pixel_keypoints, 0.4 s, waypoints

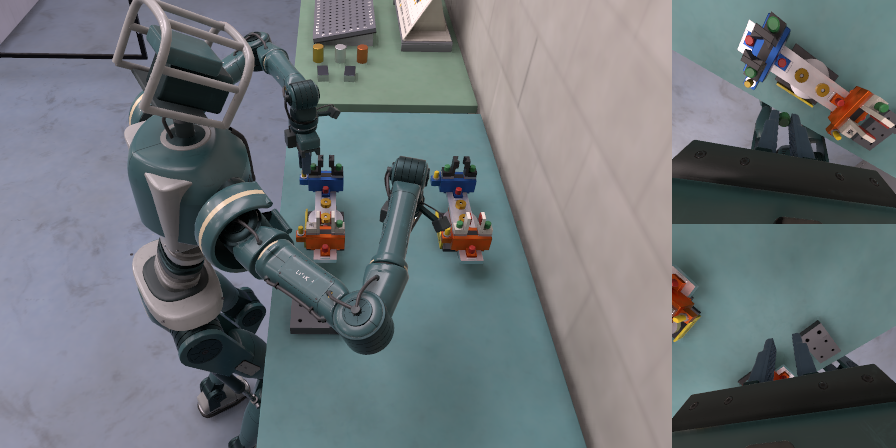R 132 56 1205, -2 71 70, -45 62 -64, 24. L -78 -145 1437, -2 70 71, 33 68 -66, 15. Base. Camera 1110, 2 -71 -70

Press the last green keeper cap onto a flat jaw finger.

R567476499565528500557548500 L471397425471462432471453426 B500500500
